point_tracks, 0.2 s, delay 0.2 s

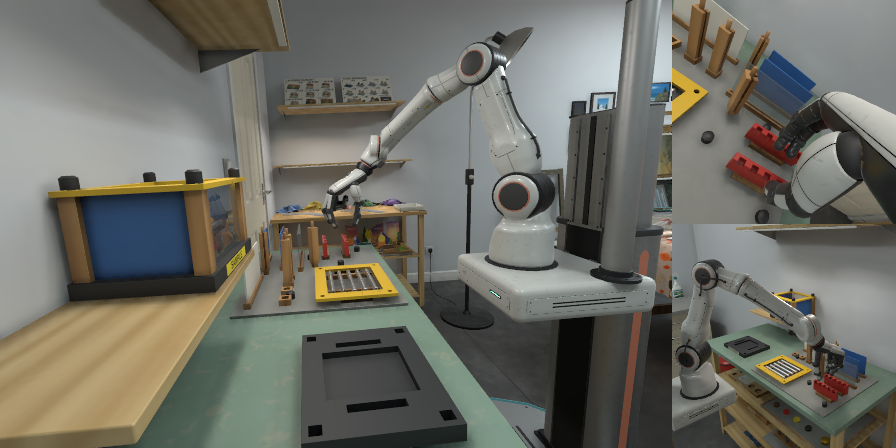R 32 -7 1205, 5 98 18, -100 6 -6, 46, tips 21 33 176, 33 100 178, 9 100 177, -14 57 94, -30 56 84. Base. Camera 342, -5 -98 -18
0: (342.4, 187.9, 1.184)
1: (352.8, 220.6, 1.207)
2: (334.6, 221.6, 1.204)
3: (0.021, 0.033, 0.176)
4: (0.033, 0.100, 0.178)
5: (0.009, 0.100, 0.177)
6: (-0.014, 0.057, 0.094)
7: (-0.030, 0.056, 0.084)
base: (0.000, 0.000, 0.000)

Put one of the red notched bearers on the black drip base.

0: (342.2, 190.3, 1.186)
1: (352.6, 222.9, 1.209)
2: (334.4, 223.9, 1.205)
3: (0.021, 0.032, 0.176)
5: (0.009, 0.100, 0.178)
7: (-0.029, 0.056, 0.085)
